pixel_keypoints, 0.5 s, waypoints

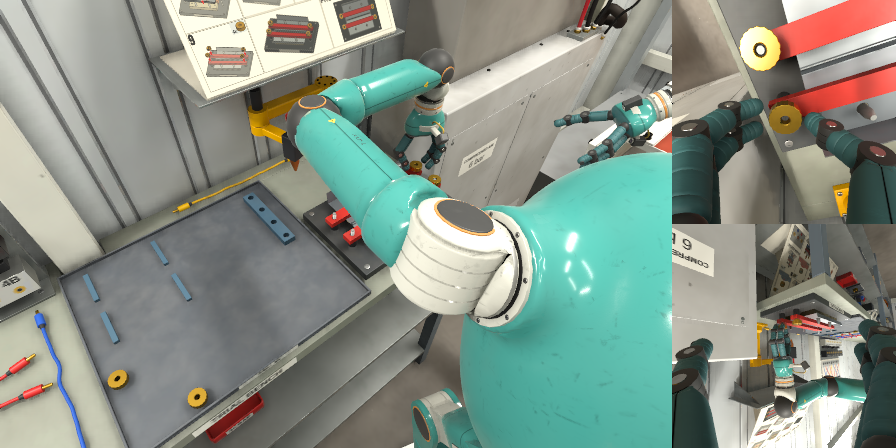R 525 -183 883, -83 36 42, -2 74 -67, 126, tips 0 -75 146, 12 74 147, -12 74 147. L 192 -146 952, -1 67 74, -95 22 -21, 37, tips 0 27 146, 12 -26 147, -12 -27 146. Base. Camera 683, 0 -67 -74

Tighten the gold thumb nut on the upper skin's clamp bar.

R796337500723348500748407500t500500500i500500500m500500500 L588343501570412502588406499t500493500i500507500m500505500
